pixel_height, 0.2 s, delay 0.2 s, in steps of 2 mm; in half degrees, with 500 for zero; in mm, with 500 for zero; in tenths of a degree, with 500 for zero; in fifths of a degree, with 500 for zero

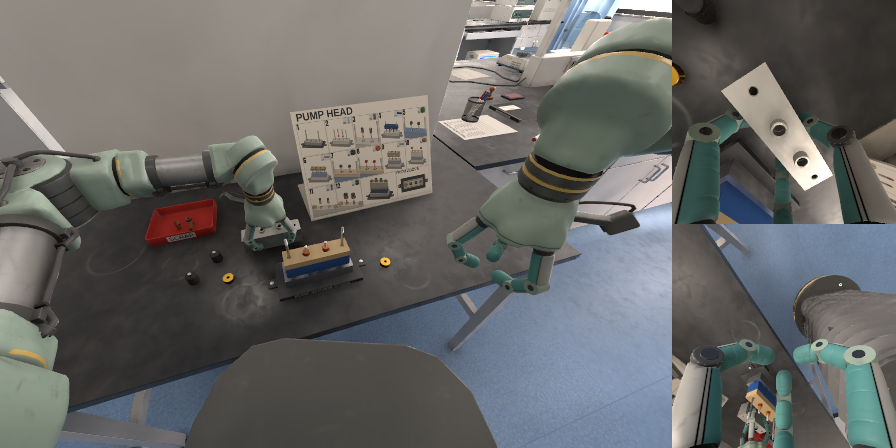R 223 303 209, 0 100 0, -69 0 -73, 24, tips 0 -20 132, 18 10 133, -17 10 132. L -165 468 423, -5 99 15, -28 -16 95, 57, tips 0 27 152, 34 -23 147, -34 -23 147. Base. Head 3 45. Camera 1334, 0 71 70, 100 0 0

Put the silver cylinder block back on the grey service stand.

R485267516500500500501t500500500i500500500m501500500 L269226448500500500485t500473490i495518497m505518497 B500500500
